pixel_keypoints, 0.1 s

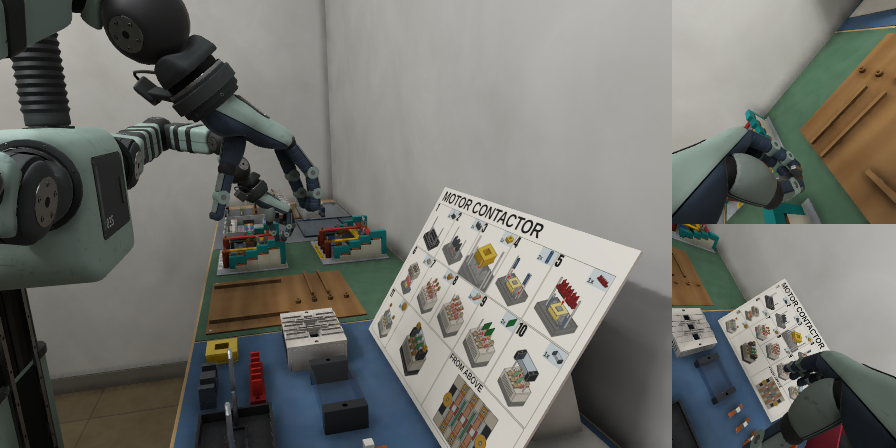R -78 -20 487, 3 97 23, 89 -13 44, 81, tips 13 -10 103, 18 89 104, 3 90 105, -11 90 102. L -139 31 1151, 4 97 22, -97 10 -24, 6, tips 12 -29 104, 20 -46 105, 4 -49 105, -9 -36 47. Base. Camera 394, -4 -97 -23

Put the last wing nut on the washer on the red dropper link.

R418297504381478504469462503 L439445518440515518447513517t502486495i498507497m500506497r500500500 B500500500
